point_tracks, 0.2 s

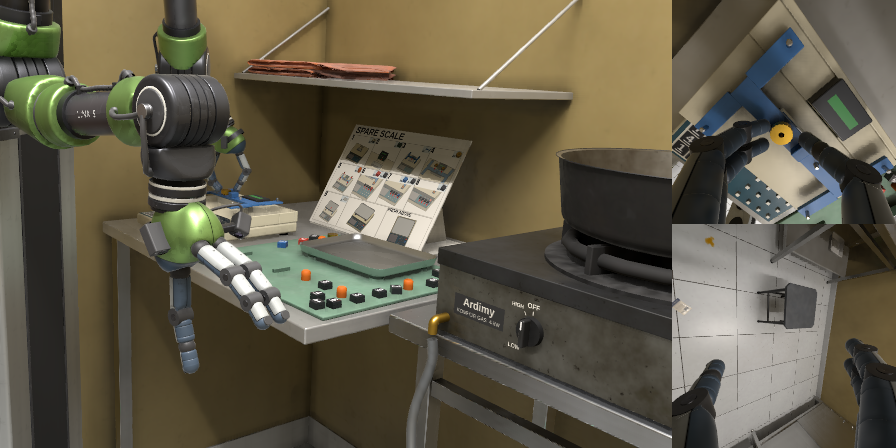R -112 115 733, 41 89 -19, 64 -43 -63, 126, tips 0 -75 146, 12 74 147, -12 74 147. L -280 -98 1857, -5 97 22, 99 7 -10, 31, tips 0 25 146, 12 -23 147, -12 -23 147. Base. Camera 423, 5 -98 -21
0: (182.2, 230.2, 0.756)
1: (188.4, 358.0, 0.779)
2: (267.1, 310.4, 0.687)
3: (0.000, -0.075, 0.146)
4: (0.012, 0.074, 0.147)
5: (-0.012, 0.074, 0.147)
10: (227.0, 138.6, 1.830)
11: (235.9, 185.7, 1.854)
12: (216.6, 184.4, 1.860)
13: (0.000, 0.025, 0.146)
14: (0.012, -0.023, 0.147)
15: (-0.012, -0.023, 0.147)
base: (0.000, 0.000, 0.000)

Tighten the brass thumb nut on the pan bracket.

0: (182.0, 230.2, 0.756)
1: (188.3, 357.9, 0.779)
2: (267.0, 310.4, 0.687)
10: (227.6, 135.7, 1.830)
11: (235.3, 182.8, 1.855)
12: (218.5, 181.8, 1.858)
13: (0.000, 0.020, 0.146)
14: (0.012, -0.018, 0.147)
15: (-0.012, -0.018, 0.147)
